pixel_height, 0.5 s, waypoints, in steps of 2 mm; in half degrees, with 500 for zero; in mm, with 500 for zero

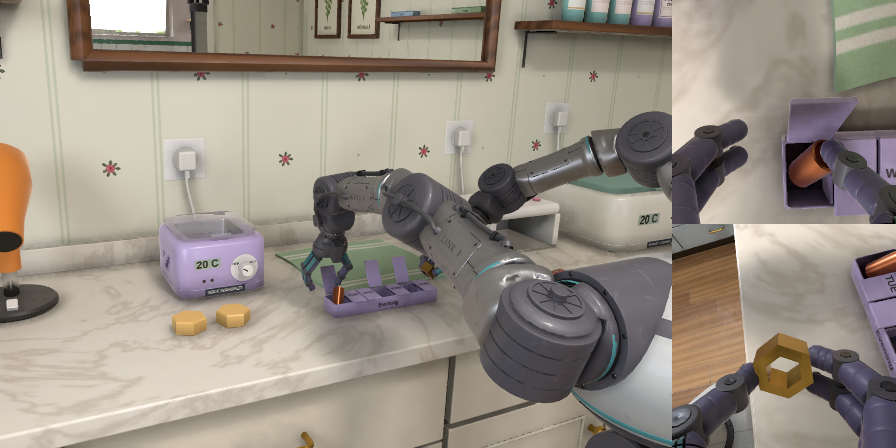R 159 326 934, -65 68 -32, -34 12 93, 20, tips 0 -16 96, 8 16 96, -8 15 96. L -8 374 993, -11 94 32, 94 0 33, 36, tips 0 24 96, 8 -23 97, -8 -23 97. Camera 1224, 1 27 96, 100 -3 0

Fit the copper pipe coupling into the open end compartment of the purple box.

R431267449500500500485t500510497i500492498m500494499 L324286421500500500501t500499500i500500500m500500500
